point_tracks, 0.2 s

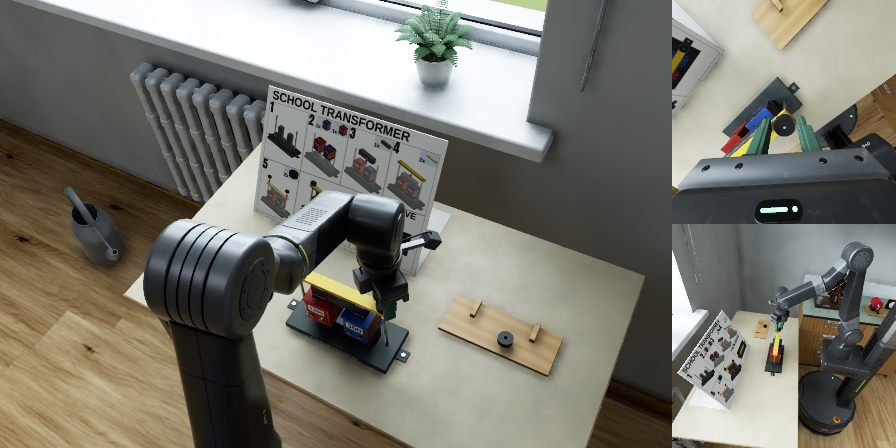R 84 140 1105, 10 63 77, 37 70 -62, 36. Base. Camera 1110, -10 -63 -77
0: (379.9, 262.8, 1.012)
1: (376.5, 290.5, 1.122)
2: (389.6, 315.1, 1.087)
base: (0.000, 0.000, 0.000)

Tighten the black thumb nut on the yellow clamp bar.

0: (380.3, 263.0, 1.013)
1: (371.1, 294.5, 1.118)
2: (395.8, 311.4, 1.091)
